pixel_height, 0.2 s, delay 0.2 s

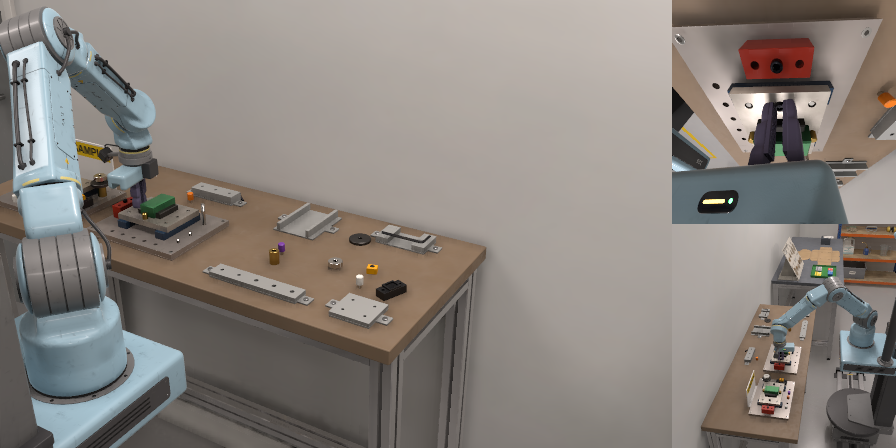R -421 687 1548, 0 100 0, 35 0 94, 8. Base. Camera 743, 0 43 90, 100 0 0

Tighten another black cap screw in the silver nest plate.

R140199056500512500492 B500500500
